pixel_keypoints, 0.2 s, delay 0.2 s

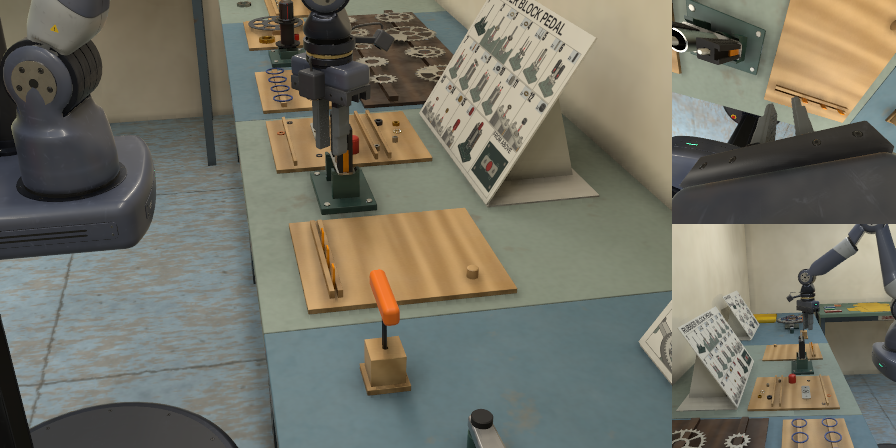R -7 -116 1182, 2 88 47, 70 33 -64, 24. Base. Camera 1456, -2 -88 -47

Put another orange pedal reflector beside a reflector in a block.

R488278485483393487496408484 B500500500
